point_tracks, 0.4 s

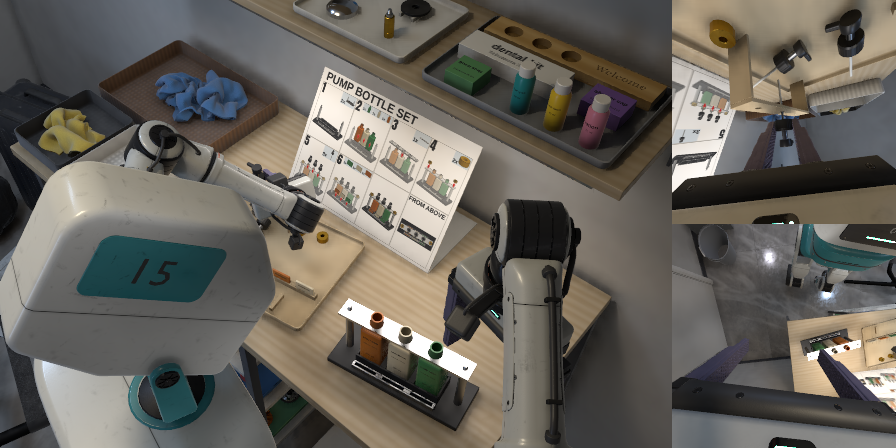R 184 181 850, 1 67 75, -54 -62 57, 128. L -170 -100 1575, -43 -31 85, -88 37 -30, 31. Base. Camera 1226, -1 -67 -74
0: (505.9, 317.9, 0.761)
1: (532.9, 423.6, 0.808)
2: (450.1, 331.2, 0.892)
10: (277.3, 192.7, 1.473)
11: (247.3, 181.6, 1.567)
12: (268.2, 173.6, 1.582)
base: (0.000, 0.000, 0.000)

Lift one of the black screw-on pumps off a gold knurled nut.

0: (505.9, 318.0, 0.761)
1: (532.9, 423.7, 0.808)
2: (450.1, 331.3, 0.892)
10: (277.6, 198.6, 1.484)
11: (249.2, 186.9, 1.579)
12: (267.5, 179.8, 1.592)
